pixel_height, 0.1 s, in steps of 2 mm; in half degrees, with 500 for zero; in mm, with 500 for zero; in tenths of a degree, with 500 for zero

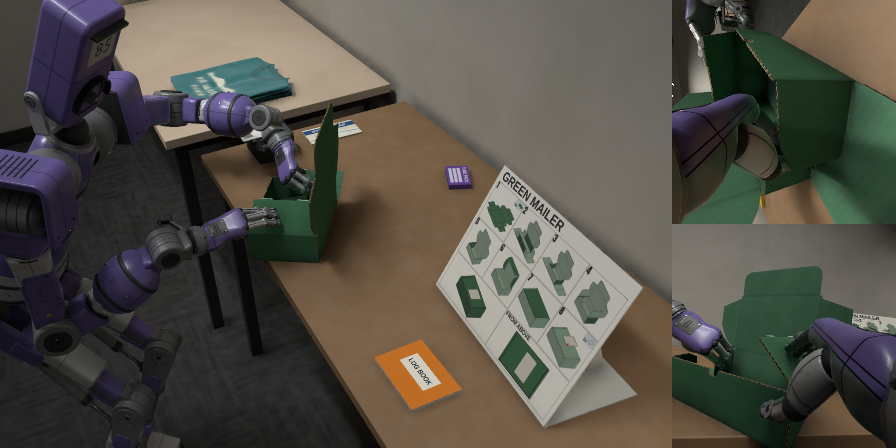R -251 956 1380, 50 62 61, 78 -63 0, 81, tips 20 10 124, 21 106 124, 4 107 125, -13 107 122. L -121 990 1579, 75 66 -10, 21 -9 97, 0, tips 16 -40 123, 21 -52 126, 5 -50 124, -12 -46 121. Base. Camera 1818, -4 57 82, 100 7 0

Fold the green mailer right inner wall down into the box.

R254226429488506504501t500500500i500499500m500500500r500500500 L313190413500500500500t498469483i497527485m500504498r500504498 B500500500
